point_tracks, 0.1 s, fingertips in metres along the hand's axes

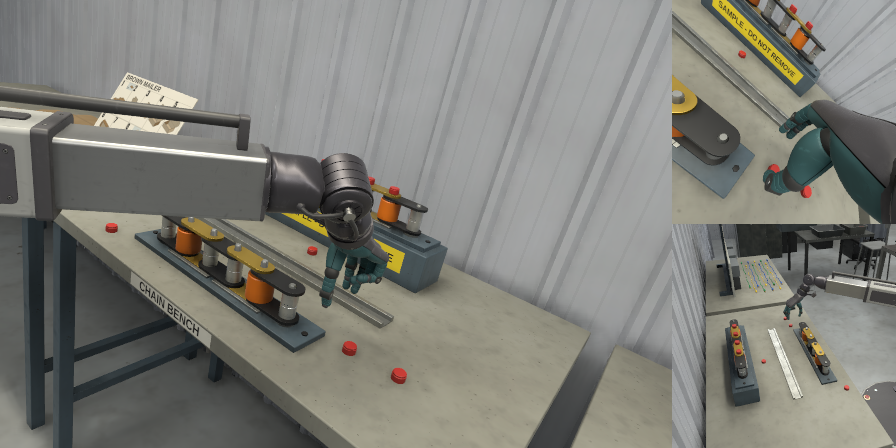R 7 109 765, -24 90 36, 52 -20 83, 60, tips 15 9 122, 23 84 123, 6 84 123, -9 31 79, -18 32 70. Base. Camera 1311, 21 -91 -35
0: (358.4, 223.1, 0.722)
1: (326.4, 298.0, 0.732)
2: (351.6, 282.5, 0.799)
3 thumb: (0.015, 0.009, 0.122)
4 index: (0.023, 0.084, 0.123)
5 middle: (0.006, 0.084, 0.123)
6 ring: (-0.009, 0.031, 0.079)
7 little: (-0.018, 0.032, 0.070)
base: (0.000, 0.000, 0.000)

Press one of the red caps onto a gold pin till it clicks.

0: (373.4, 243.2, 0.719)
1: (343.1, 318.8, 0.728)
2: (365.8, 302.1, 0.792)
3 thumb: (0.015, 0.012, 0.122)
4 index: (0.023, 0.083, 0.123)
5 middle: (0.006, 0.083, 0.123)
6 ring: (-0.009, 0.032, 0.078)
7 little: (-0.018, 0.032, 0.071)
